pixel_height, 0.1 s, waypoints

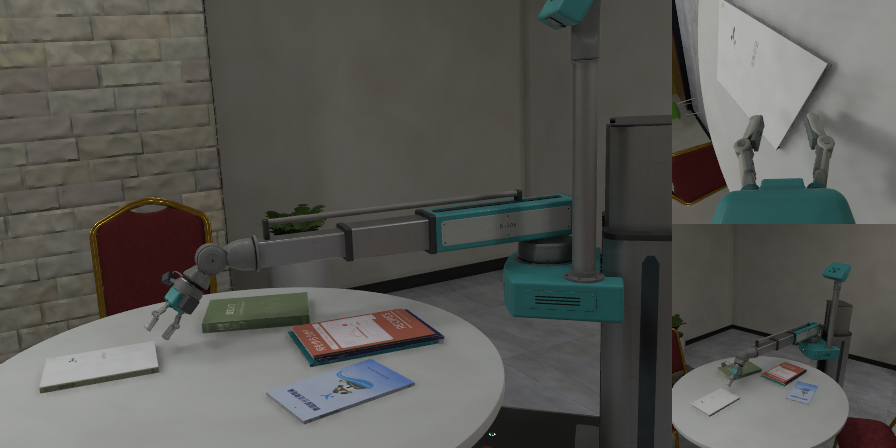R -428 517 1453, -63 73 -27, 49 64 58, 42. Camera 573, -1 20 98, 100 6 0

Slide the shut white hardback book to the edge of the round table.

R137336055518451513527
